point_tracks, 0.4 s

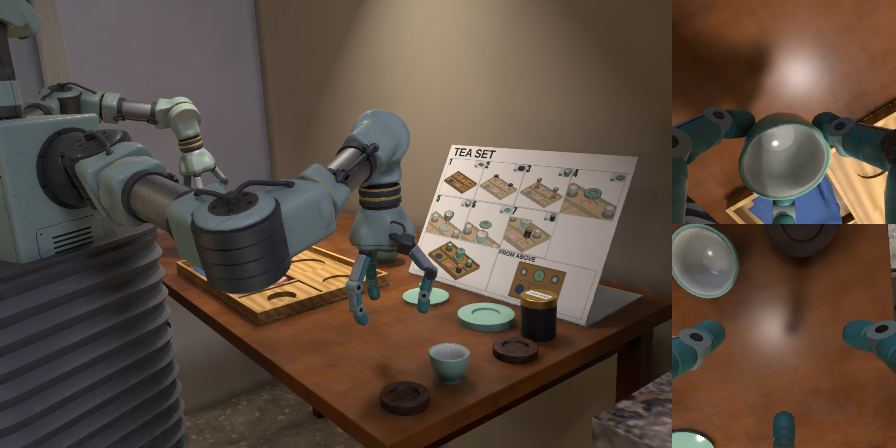R 74 117 897, 7 97 25, -97 1 26, 90, tips 0 -53 146, 46 26 147, -46 27 147. L -334 -52 1591, 21 92 33, 80 -36 48, 47, tips 0 31 146, 28 -15 146, -29 -17 147. Base. Camera 442, -7 -97 -24
0: (380.8, 224.0, 0.867)
1: (422.6, 303.2, 0.883)
2: (349.1, 301.3, 0.911)
3: (0.000, -0.053, 0.146)
4: (0.046, 0.026, 0.147)
5: (-0.046, 0.027, 0.147)
10: (194.6, 159.6, 1.551)
11: (219.3, 198.8, 1.607)
12: (196.2, 207.6, 1.575)
13: (0.000, 0.031, 0.146)
14: (0.028, -0.015, 0.146)
15: (-0.029, -0.017, 0.147)
base: (0.000, 0.000, 0.000)

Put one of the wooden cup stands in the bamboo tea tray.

0: (394.9, 258.0, 0.789)
1: (439.9, 347.3, 0.796)
2: (361.6, 338.1, 0.841)
4: (0.046, 0.027, 0.147)
10: (194.7, 159.9, 1.552)
11: (216.8, 200.1, 1.604)
12: (198.8, 207.0, 1.579)
13: (0.000, 0.023, 0.144)
14: (0.019, -0.011, 0.143)
15: (-0.020, -0.009, 0.144)
